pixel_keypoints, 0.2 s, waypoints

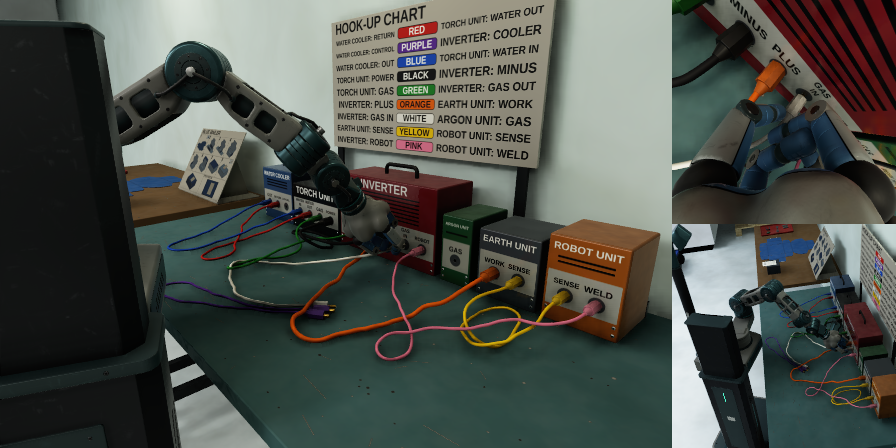R 122 54 991, 53 59 62, 64 20 -74, 4, tips 0 -9 158, -12 0 129, 0 14 156, 24 0 97. Base. Camera 391, -2 -96 -28

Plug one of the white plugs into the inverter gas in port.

R530485503552531500558533505t500500499i499500498m500490495r500500502 B500500500
